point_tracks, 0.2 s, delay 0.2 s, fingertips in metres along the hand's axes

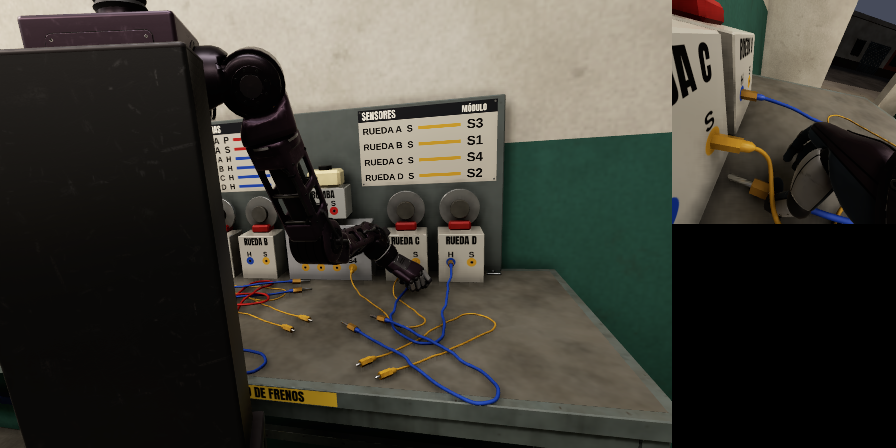R 216 169 1022, 32 77 55, 81 8 -58, 14, tips 15 20 92, 14 56 91, 5 36 63, -8 34 55, -18 33 50. Base. Camera 423, -7 -97 -22
0: (405.6, 253.3, 0.956)
1: (409.6, 284.7, 1.032)
2: (421.2, 286.9, 1.012)
3 thumb: (0.015, 0.020, 0.092)
4 index: (0.014, 0.056, 0.091)
5 middle: (0.005, 0.036, 0.063)
6 ring: (-0.008, 0.034, 0.055)
7 little: (-0.018, 0.033, 0.050)
base: (0.000, 0.000, 0.000)

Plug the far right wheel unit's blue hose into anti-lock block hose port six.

0: (405.4, 252.8, 0.955)
1: (408.8, 284.2, 1.031)
2: (421.5, 286.6, 1.010)
3 thumb: (0.013, 0.018, 0.090)
4 index: (0.014, 0.059, 0.091)
5 middle: (0.005, 0.036, 0.062)
